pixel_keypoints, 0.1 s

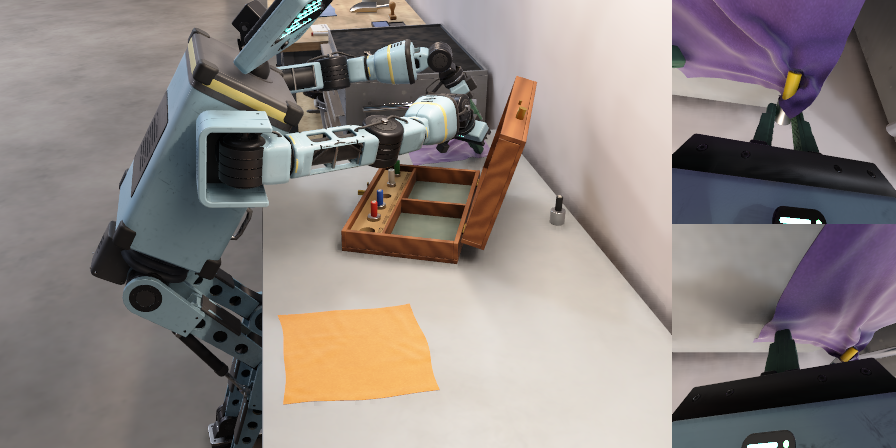R 395 -209 2033, 47 43 77, -74 -29 61, 0. L 411 -318 2146, 57 74 37, 4 -47 88, 23. Base. Camera 794, -4 -88 -47

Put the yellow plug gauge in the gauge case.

R626358502643394502637391502 L618288500638334498639340502 B500500500
